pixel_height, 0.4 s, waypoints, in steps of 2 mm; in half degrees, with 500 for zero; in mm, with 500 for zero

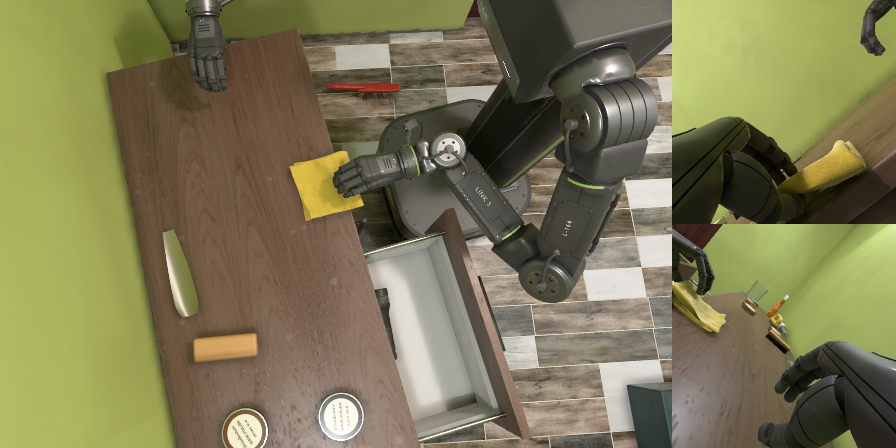R -214 852 477, 5 88 -48, 9 -48 -87, 30, tips 13 18 105, 17 61 105, 4 60 105, -11 61 102, -23 63 92. L 22 888 286, -69 70 -19, 67 72 19, 15, tips 13 -24 105, 18 -52 106, 3 -52 106, -11 -52 102, -23 -54 92. Camera 1719, 1 98 22, 100 -1 0

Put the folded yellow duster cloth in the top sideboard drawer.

R221080433500500500501t500500500i500500500m500500500r500500500l501500500 L343179413500500500485t500492500i500511500m500510500r500509500l500509500
